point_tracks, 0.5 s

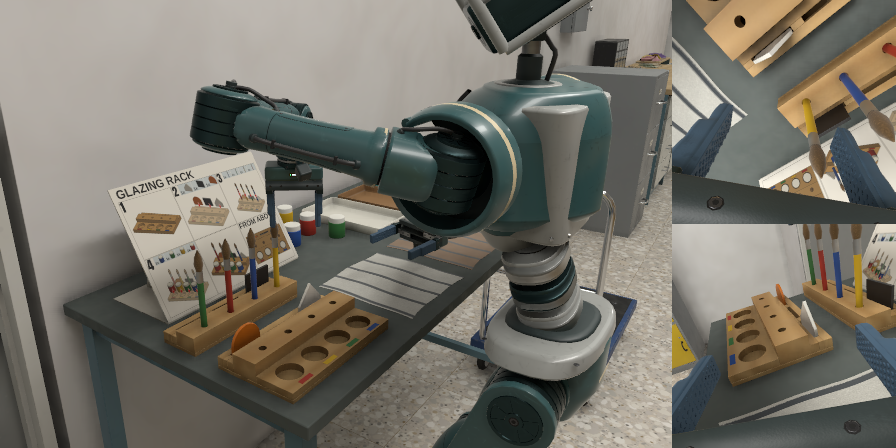R 127 48 1297, -77 31 -55, -63 -27 73, 110. L -82 -8 1185, 0 91 42, -100 2 -5, 80. Base. Camera 614, -1 -94 -35
0: (429.4, 227.8, 1.364)
1: (413.7, 253.5, 1.250)
2: (372.6, 236.3, 1.345)
10: (292.9, 162.9, 1.135)
11: (269.6, 219.5, 1.183)
12: (319.1, 218.8, 1.188)
base: (0.000, 0.000, 0.000)

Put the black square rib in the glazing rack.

0: (429.4, 227.9, 1.364)
1: (413.7, 253.6, 1.250)
2: (372.6, 236.4, 1.345)
10: (280.8, 152.9, 1.145)
11: (262.2, 206.8, 1.209)
12: (307.2, 212.0, 1.178)
